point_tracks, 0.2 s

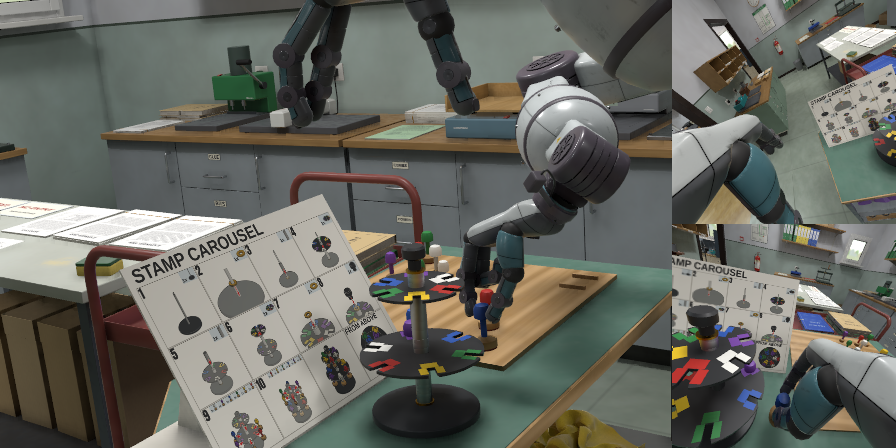R 213 119 1340, -19 98 4, -60 -15 79, 9, tips 22 38 153, 24 79 155, 9 55 80. L 41 -109 814, 10 96 25, 93 0 -38, 119, tips 21 14 152, 30 -130 154, 6 -130 154. Base. Camera 590, -10 -96 -25
0: (498.8, 223.7, 1.335)
1: (490.0, 307.7, 1.329)
2: (475.6, 303.4, 1.351)
3: (0.022, 0.038, 0.153)
4: (0.024, 0.079, 0.155)
5: (0.009, 0.055, 0.080)
10: (369.6, -43.2, 0.785)
11: (459.7, 94.7, 0.788)
12: (309.3, 102.7, 0.841)
13: (0.021, 0.014, 0.152)
14: (0.030, -0.130, 0.154)
15: (0.006, -0.130, 0.154)
base: (0.000, 0.000, 0.000)

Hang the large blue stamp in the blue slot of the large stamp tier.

0: (491.6, 230.3, 1.328)
1: (480.5, 314.2, 1.324)
2: (470.5, 311.1, 1.340)
3: (0.023, 0.044, 0.151)
4: (0.024, 0.072, 0.152)
5: (0.009, 0.055, 0.079)
10: (370.3, -43.9, 0.785)
11: (460.1, 94.1, 0.789)
12: (309.8, 101.7, 0.841)
